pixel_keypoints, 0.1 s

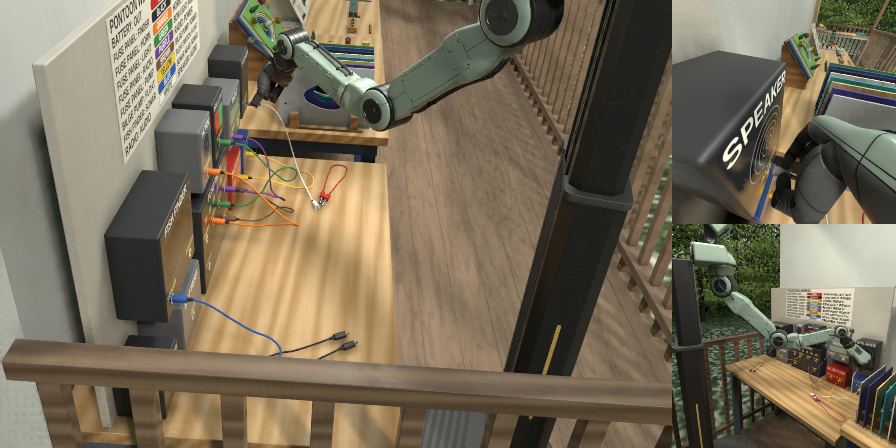R -231 -334 1902, -51 78 36, 7 -38 92, 0, tips 22 41 129, 24 67 132, 8 53 77, -14 51 68. Base. Camera 964, 6 -84 -54

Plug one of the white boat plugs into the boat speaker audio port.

R437268500415324500416321500t504521488i505479486m500500499r500501499 B500500500
